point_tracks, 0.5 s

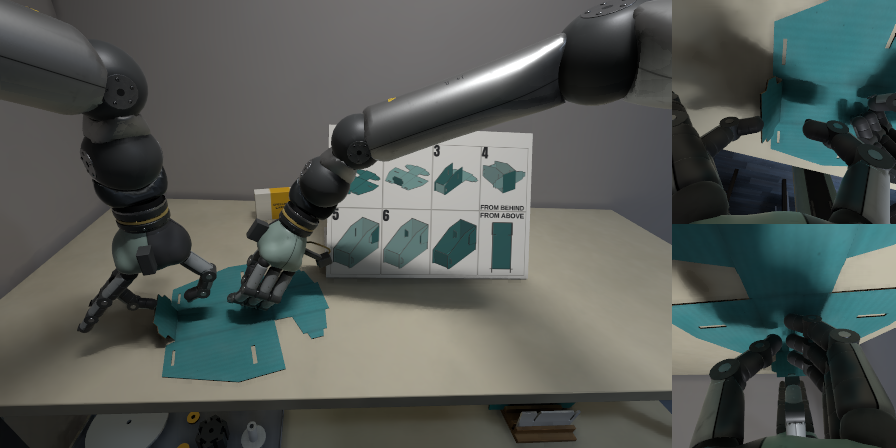R -151 118 520, -58 78 24, 35 50 -79, 3, tips 0 -11 145, 23 9 147, 0 10 147, -23 10 147. L -251 122 472, -4 85 52, 94 -14 31, 37, tips 0 27 129, 23 -102 130, 0 -27 131, -23 -103 129. Base. Camera 409, 6 -86 -52
0: (284.0, 238.2, 0.491)
1: (245.2, 288.1, 0.529)
2: (246.7, 297.3, 0.511)
3: (0.000, -0.011, 0.145)
4: (0.023, 0.009, 0.147)
5: (0.000, 0.010, 0.147)
6: (-0.023, 0.010, 0.147)
10: (150.3, 237.5, 0.409)
11: (191.6, 298.2, 0.480)
12: (150.8, 306.4, 0.463)
13: (0.000, 0.027, 0.129)
14: (0.023, -0.102, 0.130)
15: (0.000, -0.027, 0.131)
16: (-0.023, -0.103, 0.129)
base: (0.000, 0.000, 0.000)

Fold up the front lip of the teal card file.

0: (284.4, 241.6, 0.495)
1: (245.7, 291.0, 0.532)
2: (247.2, 300.2, 0.514)
4: (0.023, 0.015, 0.149)
5: (0.000, 0.009, 0.147)
6: (-0.023, 0.009, 0.147)
10: (161.4, 235.3, 0.414)
11: (200.1, 295.9, 0.485)
12: (161.8, 303.7, 0.468)
13: (0.000, 0.028, 0.129)
14: (0.023, -0.104, 0.128)
15: (0.000, -0.024, 0.131)
16: (-0.023, -0.102, 0.129)
